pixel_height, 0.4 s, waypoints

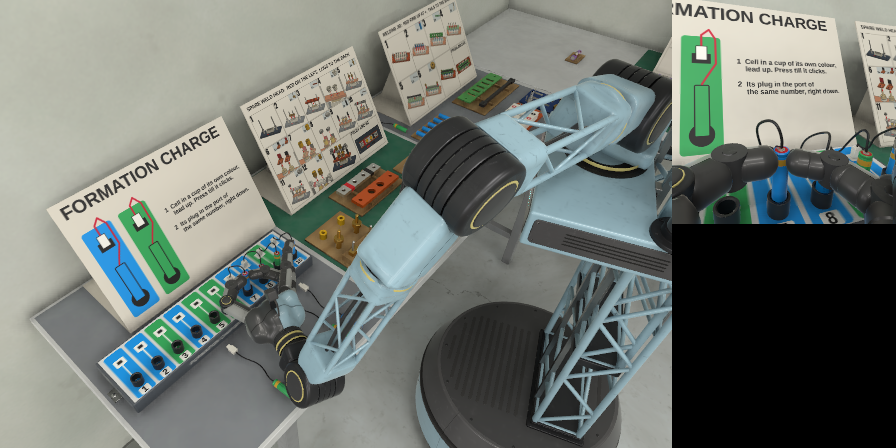R -180 820 677, -53 0 85, 85 0 53, 5, tips 0 -17 158, 30 106 172, 0 12 160, -30 101 174. Base. Camera 915, 0 70 71, 100 -1 0

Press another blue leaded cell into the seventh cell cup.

R246277087500505500495t500503498i500505496m500495497
